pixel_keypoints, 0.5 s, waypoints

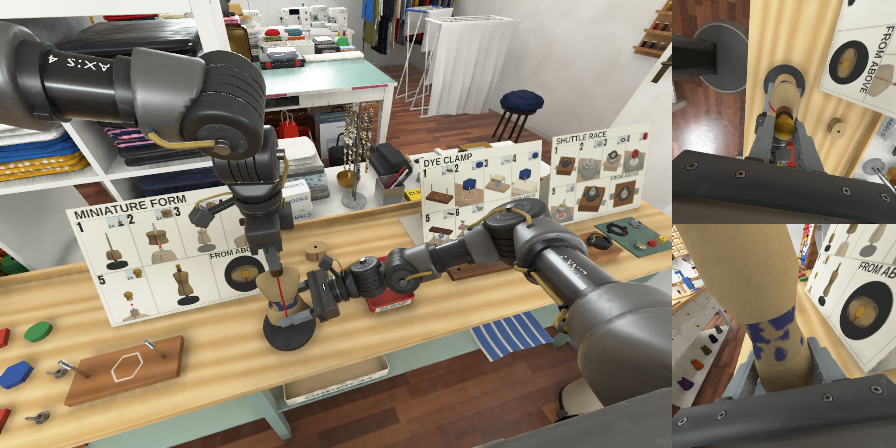R -121 194 621, -94 35 1, -24 -67 70, 58. L -114 61 496, 0 72 69, -21 -67 71, 24. Base. Camera 655, 0 -72 -69

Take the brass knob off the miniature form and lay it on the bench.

R496597499449644506445604495 L424470496433541475440550521 B500500500
